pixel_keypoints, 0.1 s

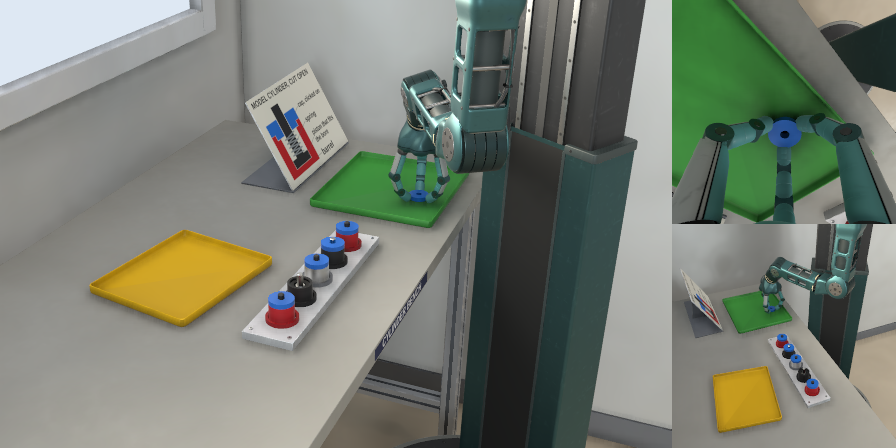R 165 -63 1783, 0 89 45, -15 44 -89, 33, tips 0 -23 152, 22 12 152, -22 13 152. Base. Camera 1576, 1 -90 -45

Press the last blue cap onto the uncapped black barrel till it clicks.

R584363499582442495581453503t500520490i474484485m526485485 B500500500
